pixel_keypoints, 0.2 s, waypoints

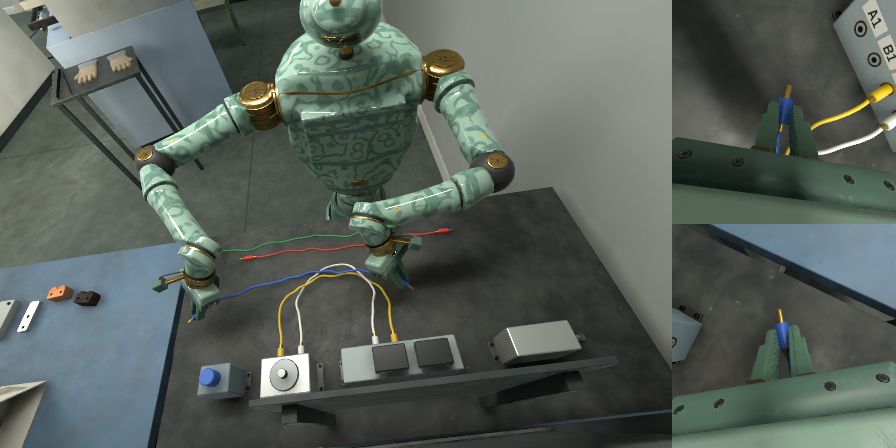R -360 231 797, -26 80 53, -70 -54 47, 12. L 167 143 776, 46 74 50, -59 67 -45, 13. Base. Camera 809, -12 -55 -83

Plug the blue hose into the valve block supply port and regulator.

R361589479363644479359638471 L548544470560603472565594463 B500500500
